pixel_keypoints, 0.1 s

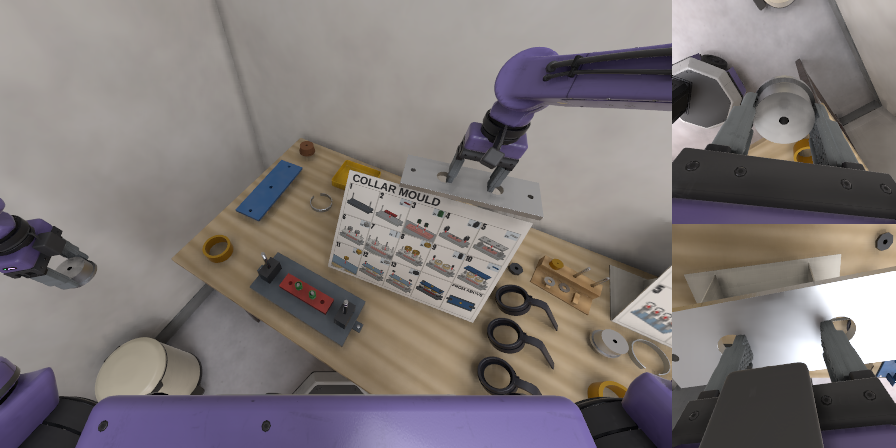R 285 -89 556, 0 57 82, 95 27 -19, 70. L -565 99 558, 0 57 82, -22 -80 56, 55. Base. Head 0 55. Camera 1519, 0 -58 -82

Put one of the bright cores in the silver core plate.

R662364500614429498653442502 L184521504244545498234585508 B499500501
